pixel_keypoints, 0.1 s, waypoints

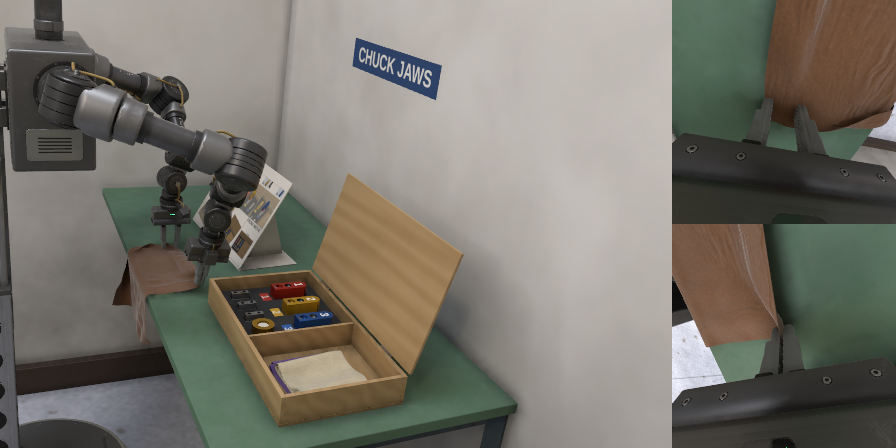R -372 151 1873, -31 85 43, 88 8 48, 2. L -511 62 2118, -11 93 35, -90 6 -43, 28. Base. Camera 880, 12 -93 -35

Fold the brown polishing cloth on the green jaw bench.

R374526500362581501366581499 L334475499328530501340529499 B499500500
